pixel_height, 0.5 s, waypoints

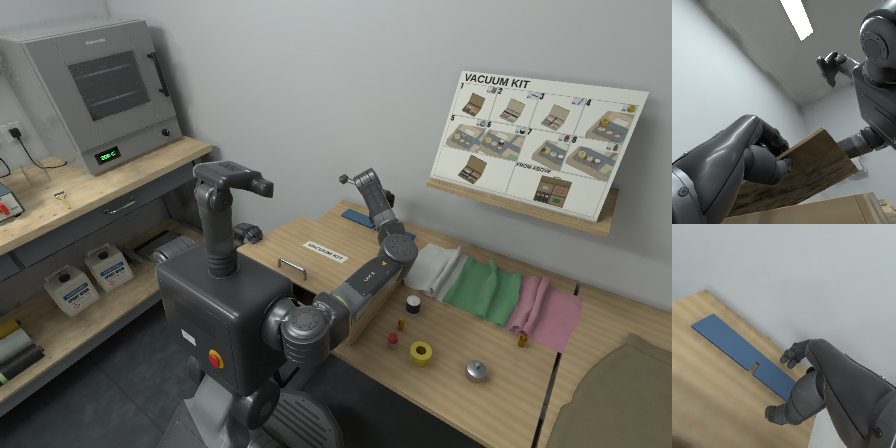R 108 798 1104, 0 100 -1, 54 1 84, 68, tips 15 5 125, 24 89 126, 6 89 126, -10 40 66, -22 39 60. L -315 772 935, 81 0 -58, -12 98 -16, 0, tips 15 -40 124, 20 -55 124, 4 -56 124, -13 -55 122, -28 -55 108. Base. Camera 903, -3 60 80, 100 6 0

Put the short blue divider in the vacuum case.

R380216054501513500499t500500500i500500500m500500500l500500500 L253242131499500500499t503472486i499515493m501505498r501504499l501502499 B500500500
